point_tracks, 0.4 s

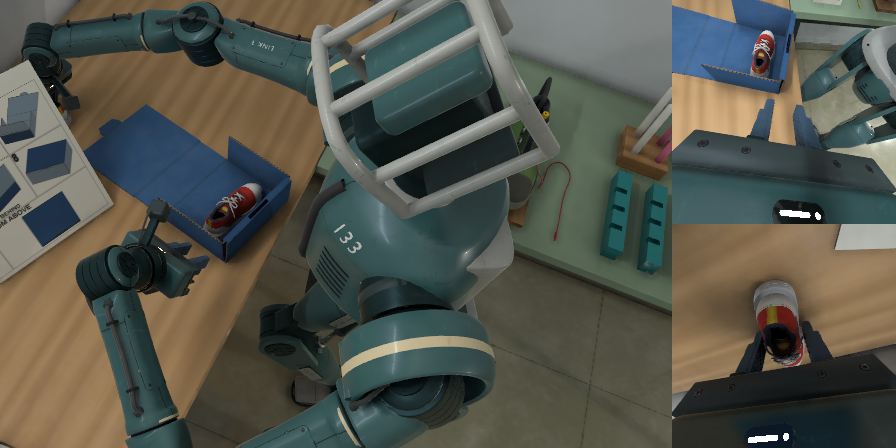R -603 -241 1281, -40 36 84, -48 70 -53, 49. L -231 51 1007, 31 -6 95, 80 55 -23, 28. Base. Camera 1838, 13 -54 -83
0: (41.5, 72.3, 1.180)
1: (53.1, 95.5, 1.300)
2: (28.8, 115.6, 1.263)
10: (147.4, 264.1, 0.893)
11: (203.0, 263.1, 1.001)
12: (180.7, 246.5, 1.012)
base: (0.000, 0.000, 0.000)

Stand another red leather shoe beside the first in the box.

0: (43.6, 65.0, 1.168)
1: (54.2, 90.6, 1.285)
2: (31.8, 108.9, 1.252)
10: (147.0, 264.0, 0.893)
11: (202.6, 262.9, 1.001)
12: (180.3, 246.4, 1.012)
